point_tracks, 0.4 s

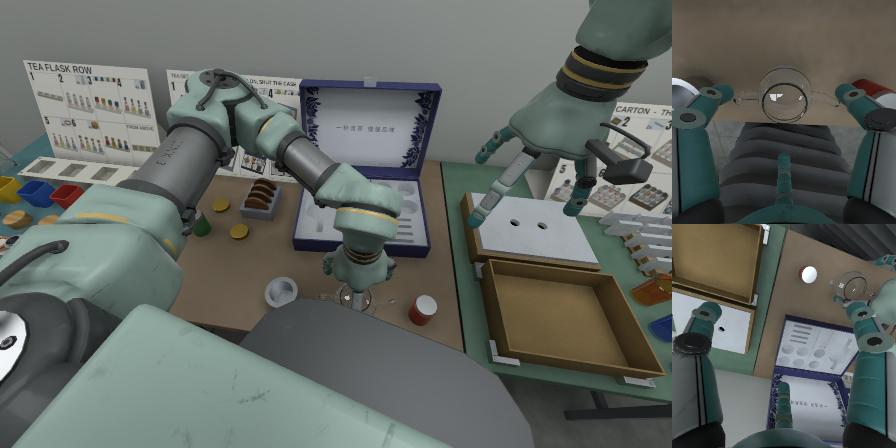R 253 -47 385, 0 61 79, -93 -30 23, 142, tips 0 -82 147, 71 41 147, -71 41 147. L 40 128 526, 0 60 80, 91 -32 25, 123, tips 0 70 147, 60 -34 147, -60 -34 147. Base. Head 22 52. Camera 608, 0 -61 -80
0: (565.3, 113.7, 0.290)
1: (571.3, 206.4, 0.366)
2: (451.2, 176.6, 0.403)
3: (0.000, -0.082, 0.147)
4: (0.071, 0.041, 0.147)
5: (-0.071, 0.041, 0.147)
10: (360.0, 257.4, 0.430)
11: (386.4, 274.1, 0.543)
12: (322.1, 301.8, 0.508)
13: (0.000, 0.070, 0.147)
14: (0.060, -0.034, 0.147)
15: (-0.060, -0.034, 0.147)
base: (0.000, 0.000, 0.000)
head: (0.380, 0.915)

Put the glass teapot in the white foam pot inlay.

0: (565.3, 113.7, 0.290)
1: (571.4, 206.5, 0.366)
2: (451.3, 176.7, 0.403)
10: (358.3, 271.3, 0.467)
11: (383.8, 284.2, 0.580)
12: (323.4, 311.0, 0.545)
14: (0.060, -0.035, 0.147)
15: (-0.060, -0.035, 0.147)
head: (0.382, 0.914)
